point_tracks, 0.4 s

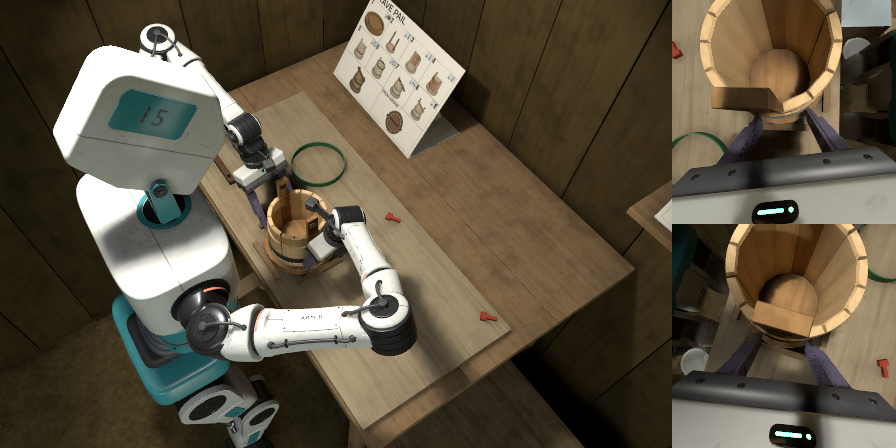R -36 74 1437, -23 31 92, 74 -56 38, 81. L -150 -30 1506, 23 73 64, -73 56 -38, 81. Base. Camera 1299, 0 -56 -83
0: (331.4, 239.1, 1.326)
1: (304.9, 264.8, 1.418)
2: (335.5, 241.3, 1.456)
10: (262.7, 175.4, 1.430)
11: (262.0, 222.6, 1.487)
12: (291.9, 201.0, 1.525)
base: (0.000, 0.000, 0.000)

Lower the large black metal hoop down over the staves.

0: (335.6, 242.4, 1.319)
1: (308.4, 267.3, 1.411)
2: (338.8, 243.8, 1.449)
10: (258.7, 171.7, 1.434)
11: (258.5, 219.2, 1.490)
12: (288.4, 198.0, 1.528)
